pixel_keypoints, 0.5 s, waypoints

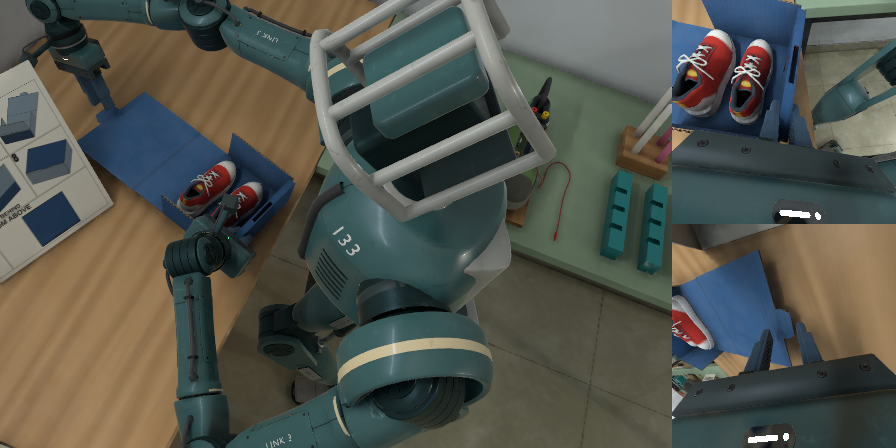R -468 -246 1245, 18 71 68, -80 -30 52, 34. L -174 24 1142, 22 -14 97, 78 63 -8, 13. Base. Camera 1838, 13 -54 -83

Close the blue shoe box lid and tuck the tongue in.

R245254516280337515264329515 L378536500408523500401512499 B500500500
